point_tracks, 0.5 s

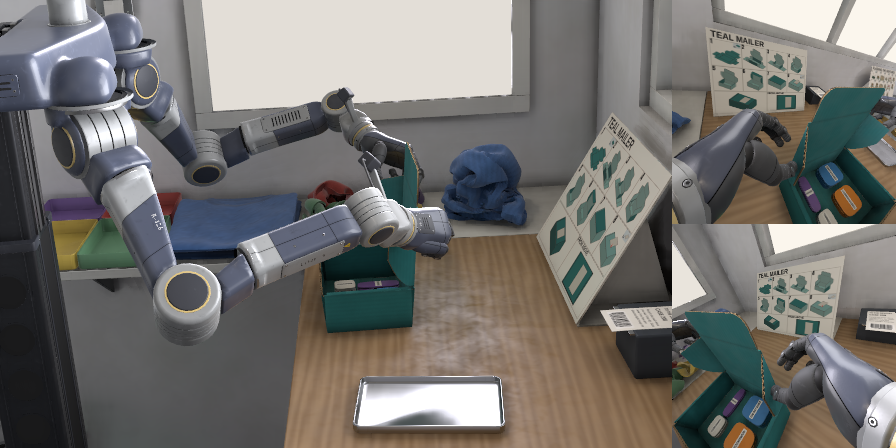R 135 24 1753, -11 33 94, 97 -18 17, 31, tips 15 24 124, 23 70 125, 6 70 125, -10 40 66, -22 39 60. L 115 -72 2019, 0 85 -52, -99 7 13, 31, tips 15 -24 125, 23 -70 125, 6 -70 125, -10 -40 66, -21 -39 60. Base. Camera 810, -6 -94 -34
0: (429.1, 213.4, 1.641)
1: (400.8, 240.1, 1.749)
2: (429.9, 234.6, 1.758)
3: (0.015, 0.024, 0.124)
4: (0.023, 0.070, 0.125)
5: (0.006, 0.070, 0.125)
6: (-0.010, 0.040, 0.066)
7: (-0.022, 0.039, 0.060)
10: (393.0, 135.4, 2.081)
11: (381.4, 186.7, 2.022)
12: (407.7, 184.6, 2.015)
13: (0.015, -0.024, 0.125)
14: (0.023, -0.070, 0.125)
15: (0.006, -0.070, 0.125)
16: (-0.010, -0.040, 0.066)
17: (-0.021, -0.039, 0.060)
base: (0.000, 0.000, 0.000)

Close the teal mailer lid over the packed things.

0: (422.5, 203.7, 1.688)
1: (395.4, 230.0, 1.796)
2: (423.8, 225.2, 1.805)
3: (0.015, 0.023, 0.124)
5: (0.007, 0.070, 0.125)
7: (-0.021, 0.039, 0.060)
10: (394.0, 142.9, 2.034)
11: (381.9, 195.4, 1.974)
12: (409.0, 193.6, 1.968)
15: (0.006, -0.070, 0.126)
